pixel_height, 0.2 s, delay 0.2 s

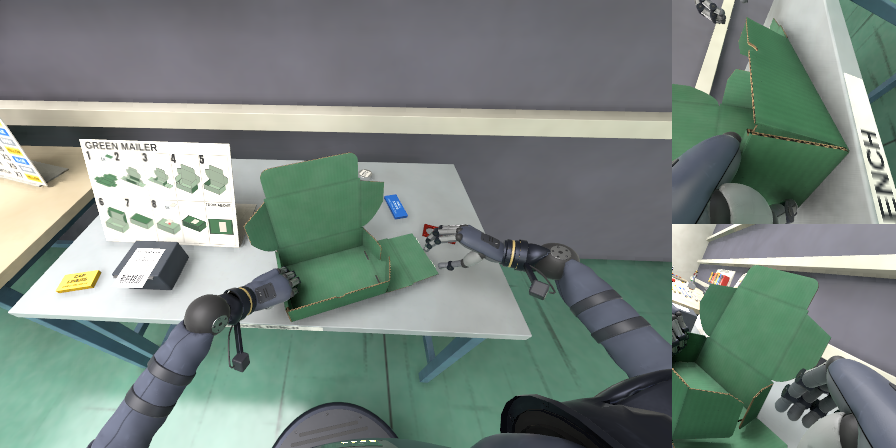R 244 509 354, -62 77 15, -61 -60 52, 42, tips 15 18 124, 21 75 126, 4 75 125, -12 75 121, -28 77 109. L -141 603 306, -8 86 51, -92 14 -36, 4, tips 15 -50 122, 21 -67 125, 4 -70 124, -13 -72 122, -27 -75 109. Base. Head -10 48. Camera 624, 0 74 67, 100 0 0

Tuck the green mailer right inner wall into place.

R447257108532488501499t500501500m500500500r500500500l500499500 L281294005505500497496t504472483i499515496m500506498r500504499l500500500 B500500500 E500500
